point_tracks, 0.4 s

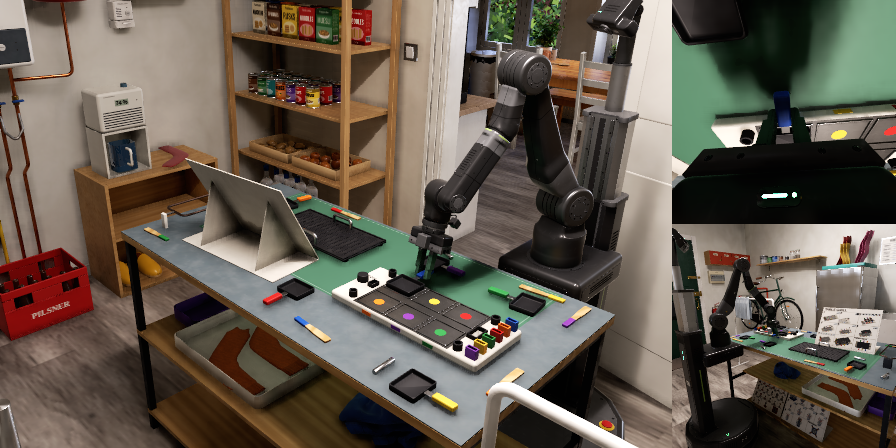R 239 135 1748, -19 96 22, 69 29 -66, 19. Base. Camera 875, 1 -92 -40
0: (431.9, 230.5, 1.722)
1: (416.4, 269.7, 1.761)
2: (427.6, 274.6, 1.735)
base: (0.000, 0.000, 0.000)

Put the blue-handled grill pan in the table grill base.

0: (432.0, 230.7, 1.721)
1: (414.5, 268.9, 1.766)
2: (429.4, 275.6, 1.731)
